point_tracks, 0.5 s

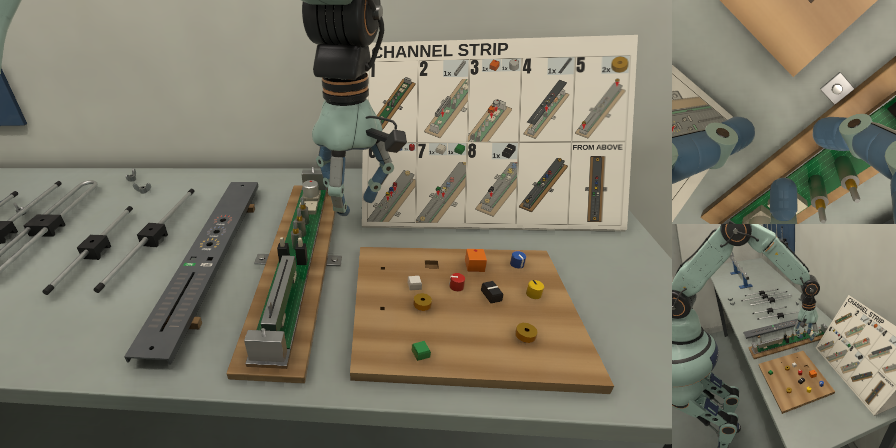R 21 -41 648, 5 83 56, -98 15 -13, 41, tips 0 -29 147, 24 14 146, -25 14 146. Base. Camera 404, -5 -83 -56
0: (345.7, 118.6, 0.581)
1: (368.7, 192.8, 0.652)
2: (328.6, 198.6, 0.644)
3: (0.000, -0.029, 0.147)
4: (0.024, 0.014, 0.146)
5: (-0.025, 0.014, 0.146)
base: (0.000, 0.000, 0.000)

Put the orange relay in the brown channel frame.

0: (420.0, 131.2, 0.543)
1: (435.9, 210.7, 0.610)
2: (392.7, 213.0, 0.610)
4: (0.024, 0.015, 0.146)
